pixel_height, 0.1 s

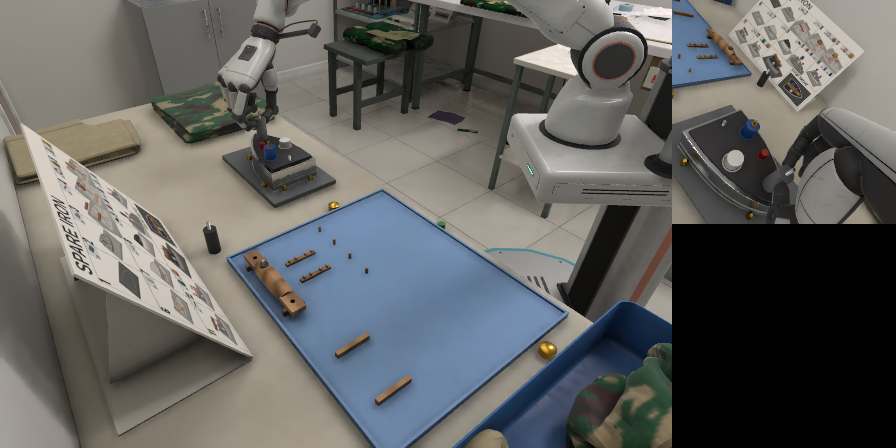R -193 453 965, 0 100 0, -56 0 -83, 10, tips 24 44 155, 25 86 156, 9 64 99, -14 59 87, -31 58 79. Base. Camera 551, -1 61 79, 100 2 0

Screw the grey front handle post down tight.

R258126098500500500505t500497500i501504500m500500500r500500499l501500500 B500500500
